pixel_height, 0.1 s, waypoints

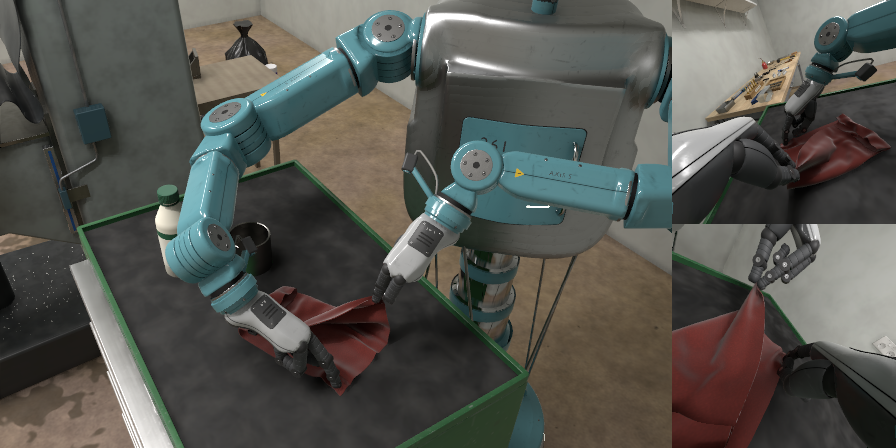R -59 685 551, 10 99 -6, 85 -11 -52, 0, tips 33 78 94, 29 110 121, 6 40 64. L 68 605 630, -32 94 14, 46 2 89, 0, tips 17 -39 126, 19 -52 126, 7 -45 63. Camera 687, 0 61 80, 100 0 0

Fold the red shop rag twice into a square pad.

R292373000501500501500t500500501i500497500m500500500 L390282071500499499501t499485495i501514495m500500500
